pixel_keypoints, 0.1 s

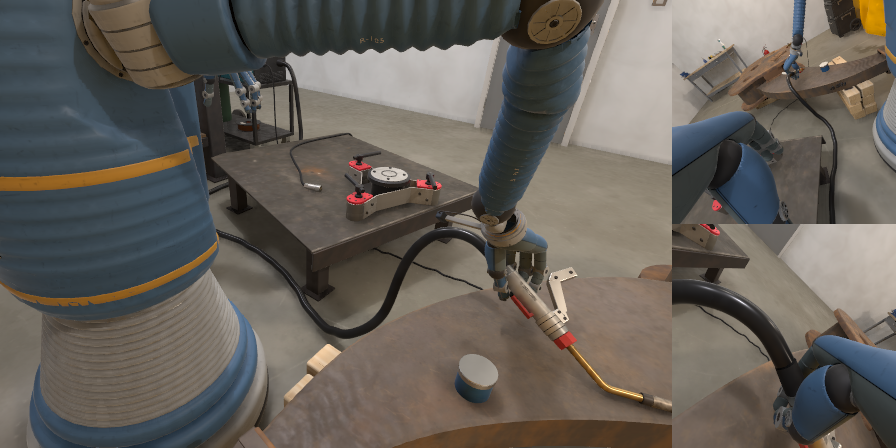R 428 168 941, 10 93 36, 75 -31 58, 0, tips 28 67 196, 37 85 198, 8 82 196, -22 98 193. L -389 -434 1354, -4 87 49, -92 -22 32, 154, tips 26 17 196, 37 -167 198, 7 -168 200, -22 -169 194. Camera 744, 4 -86 -50

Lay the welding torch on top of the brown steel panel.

R670540506663605508667600508t502526490i499486494m500498499r500496499 L389266500t500500500i500500500m500500500r500500500
